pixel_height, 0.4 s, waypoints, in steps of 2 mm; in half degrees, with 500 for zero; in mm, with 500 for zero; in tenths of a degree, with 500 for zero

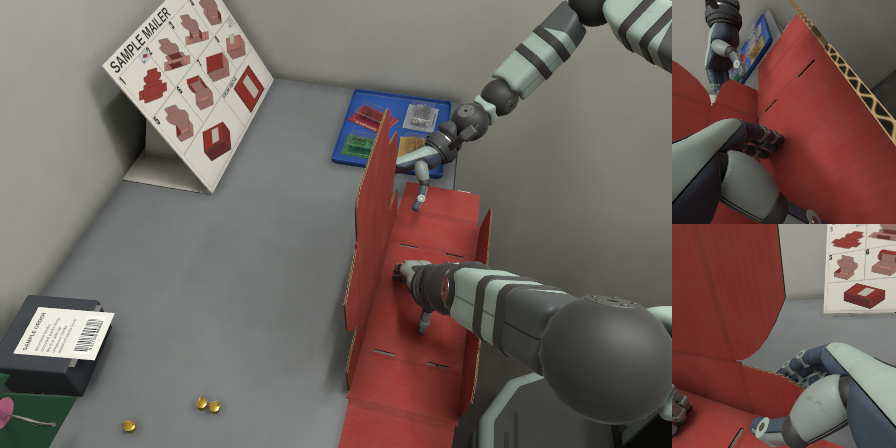R 128 686 691, -19 54 -82, -97 0 23, 43, tips 12 12 104, 18 67 105, 4 68 105, -10 68 102. L 141 732 505, -11 99 1, 10 2 -99, 81, tips 13 11 103, 17 -89 104, 3 -89 105, -11 -90 102. Base. Camera 1504, 1 73 68, 100 -2 0

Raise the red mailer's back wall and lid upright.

R418205408500502500501t500500500i500500500m500501500r500500500 L415304383498500499500t500498501i500500501m501496501r501500500 B500500500
